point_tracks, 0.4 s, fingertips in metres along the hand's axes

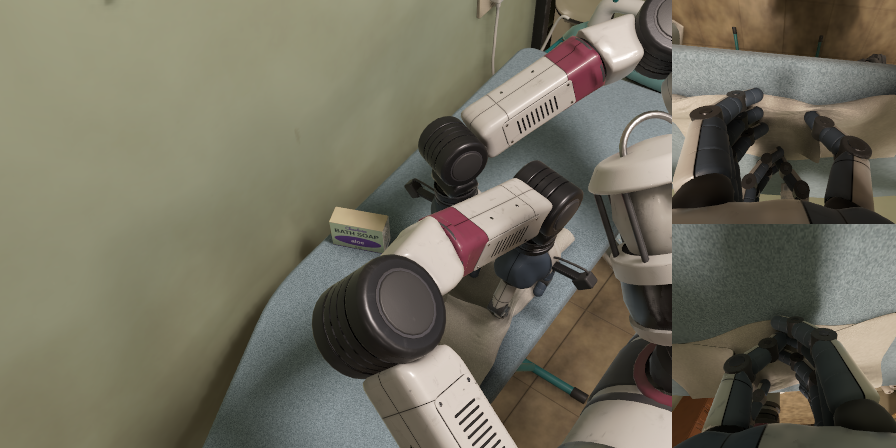R 197 59 1104, 19 67 72, 64 -64 42, 0, tips 0 -5 145, 23 -5 145, 0 7 149, -23 -4 145. L 265 105 1055, 6 59 81, -64 64 -42, 48, tips 0 34 145, 23 -32 147, 0 -32 147, -23 -26 147. Camera 1796, -11 -64 -76
0: (456.8, 208.6, 1.017)
1: (457.8, 265.4, 1.099)
2: (465.1, 256.9, 1.108)
3 thumb: (0.000, -0.005, 0.145)
4 index: (0.023, -0.005, 0.145)
5 middle: (0.000, 0.007, 0.149)
6 ring: (-0.023, -0.004, 0.145)
10: (526.6, 248.8, 0.958)
11: (501.0, 309.6, 1.040)
12: (525.6, 278.5, 1.069)
13 thumb: (0.000, 0.034, 0.145)
14 index: (0.023, -0.032, 0.147)
15 middle: (0.000, -0.032, 0.147)
16 ring: (-0.023, -0.026, 0.147)

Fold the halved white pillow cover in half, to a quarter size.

0: (456.7, 209.6, 1.019)
1: (457.8, 266.4, 1.102)
2: (465.1, 257.9, 1.110)
3 thumb: (0.000, 0.004, 0.141)
5 middle: (0.000, -0.003, 0.145)
10: (526.4, 249.0, 0.959)
11: (504.4, 305.0, 1.046)
12: (521.6, 283.2, 1.066)
13 thumb: (0.000, 0.022, 0.143)
14 index: (0.023, -0.023, 0.146)
15 middle: (0.000, -0.024, 0.146)
16 ring: (-0.023, -0.019, 0.145)
